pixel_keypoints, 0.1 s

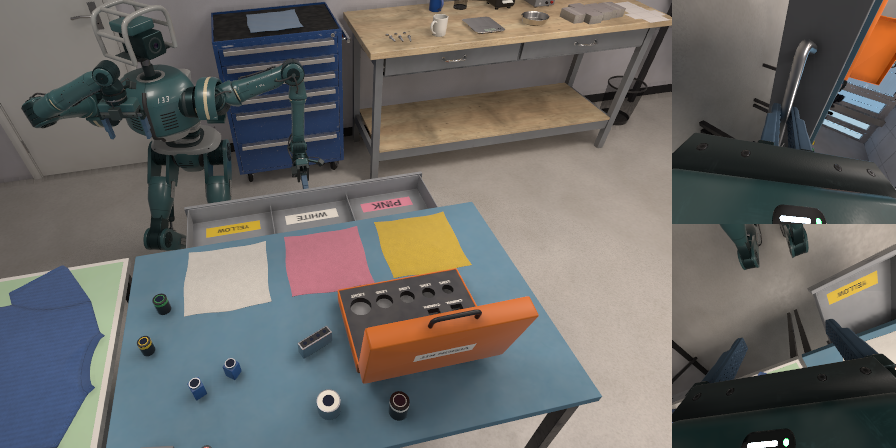R -670 -291 1466, 3 73 69, 100 -1 -3, 110. L -117 -129 1785, 19 91 -37, 6 -39 -92, 12. Base. Camera 1857, -3 -73 -69

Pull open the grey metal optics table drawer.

R282315500 L465411500470448504470452497 B500500500
